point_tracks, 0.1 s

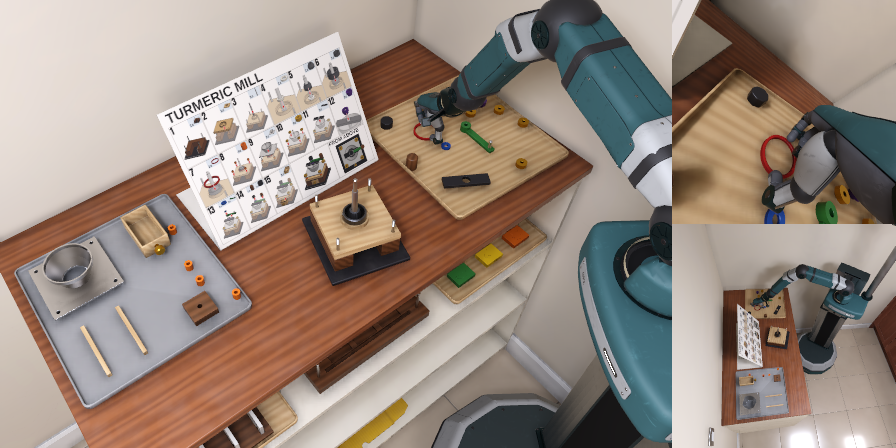R 217 -220 1473, 1 61 79, -34 -74 58, 31, tips 16 15 108, 16 79 108, 6 44 74. Base. Camera 1029, -1 -62 -78
0: (431.6, 91.5, 1.378)
1: (430.3, 137.8, 1.458)
2: (421.3, 123.7, 1.488)
3: (0.016, 0.015, 0.108)
4: (0.016, 0.079, 0.108)
5: (0.006, 0.044, 0.074)
base: (0.000, 0.000, 0.000)

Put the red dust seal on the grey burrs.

0: (431.5, 91.9, 1.379)
1: (430.0, 137.7, 1.460)
2: (421.5, 124.5, 1.488)
3: (0.016, 0.016, 0.109)
4: (0.017, 0.074, 0.106)
5: (0.006, 0.044, 0.071)
